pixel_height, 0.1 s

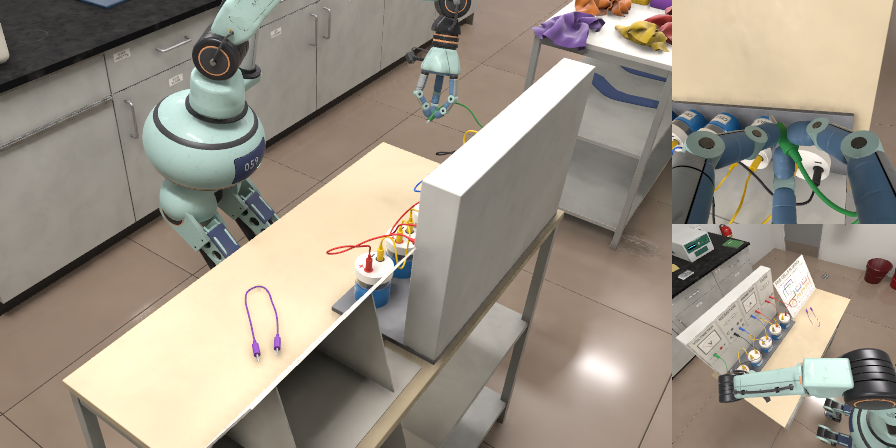R 248 793 1467, -11 93 -35, 94 21 26, 9, tips 0 -12 145, 12 5 144, -11 7 144. Base. Camera 984, 1 61 79, 100 -2 0

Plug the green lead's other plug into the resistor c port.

R433104210494484500491t500500500i489499495m510498496
